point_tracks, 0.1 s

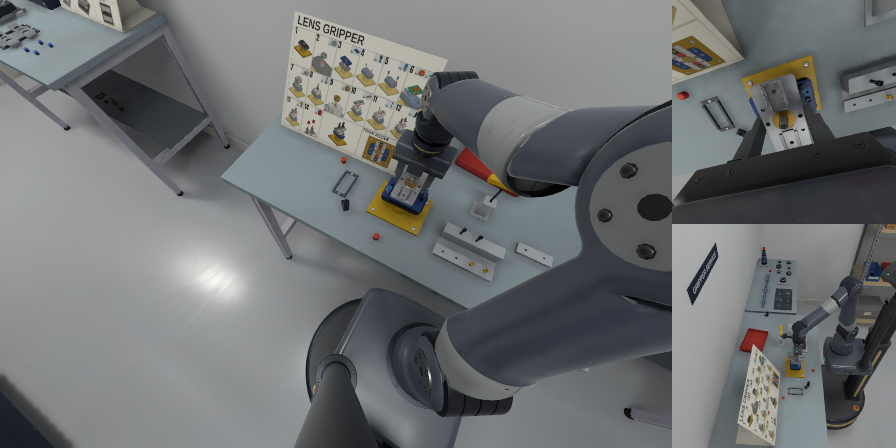R 178 -99 590, 0 44 90, 86 45 -22, 55. Base. Head 30 64. Camera 611, 0 -44 -90
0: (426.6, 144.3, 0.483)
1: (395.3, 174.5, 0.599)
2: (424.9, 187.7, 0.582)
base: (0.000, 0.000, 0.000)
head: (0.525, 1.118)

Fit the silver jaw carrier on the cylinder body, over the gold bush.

0: (426.5, 144.6, 0.484)
1: (392.4, 173.5, 0.602)
2: (428.0, 189.0, 0.582)
head: (0.523, 1.117)
